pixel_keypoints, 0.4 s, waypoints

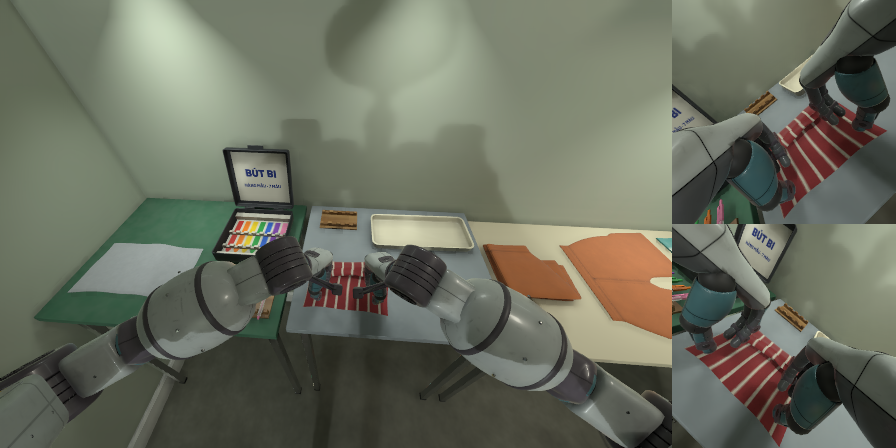R 102 180 666, 0 75 66, -12 -66 74, 22, tips 22 37 153, 30 79 154, 5 79 155. L -43 171 672, 0 75 66, -26 64 -73, 23, tips 22 -36 153, 30 -79 154, 6 -79 154. Base. Camera 641, 0 -70 -71

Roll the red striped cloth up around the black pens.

R542560512539615503535591513t500500500m500500500 L481553515481609506485586515t500500500i500499500m500499500 B500500500
